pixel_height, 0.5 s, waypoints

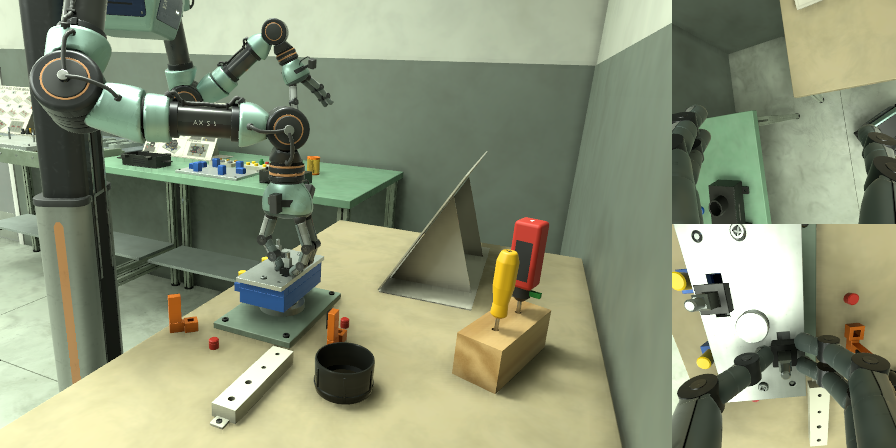R -70 308 792, 3 100 -1, 91 -3 -41, 18, tips 0 -17 145, 12 17 146, -12 18 146. L -65 79 1449, 47 88 6, -53 33 -78, 126, tips 0 76 145, 12 -74 147, -12 -74 147. Base. Camera 418, 1 28 96, 100 -5 0

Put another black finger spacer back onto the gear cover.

R287264109500500500504t500497500i500503500m500503500 L312109339t500500500 B500500500
